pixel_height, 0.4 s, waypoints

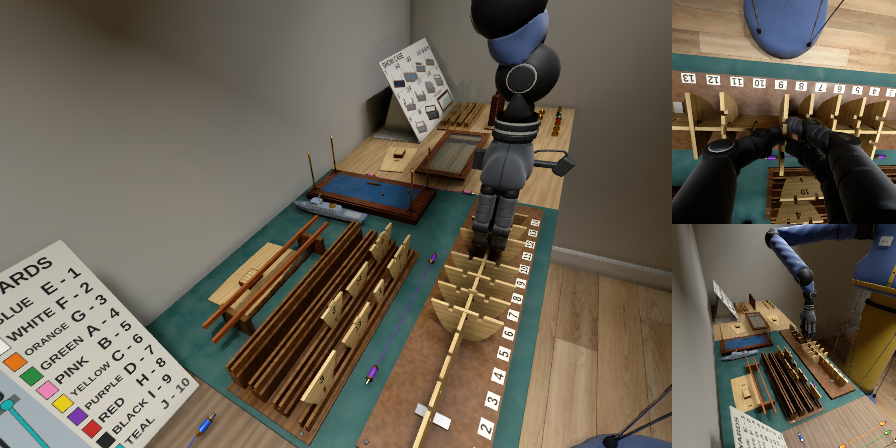R 230 400 458, -6 99 -10, -52 -11 -85, 0, tips 0 -12 176, 15 9 178, -15 9 178. Base. Camera 509, -7 59 80, 99 12 0

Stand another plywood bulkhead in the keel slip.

R491235109501501500509t500494501i500506500m500506500 B500500500
